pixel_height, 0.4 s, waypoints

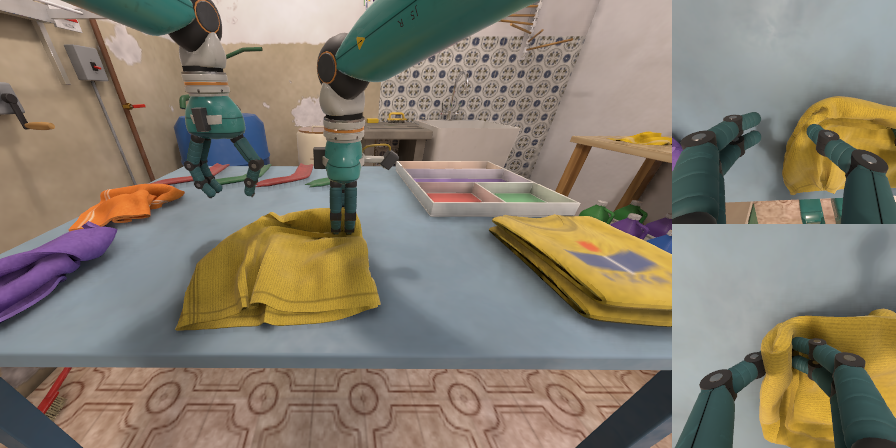R 11 206 386, 0 100 7, -1 7 -100, 16, tips 0 -17 146, 12 16 147, -12 15 147. L -190 150 413, 0 100 2, 99 0 -12, 50, tips 0 34 145, 12 -33 146, -12 -33 147. Base. Head 0 29. Camera 247, 0 48 88, 100 0 0

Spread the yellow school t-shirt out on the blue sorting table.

R341213049509500500525t500488500i500512500m500513500 L230186097500500500499t500500500i500500500m500500500 B500500500
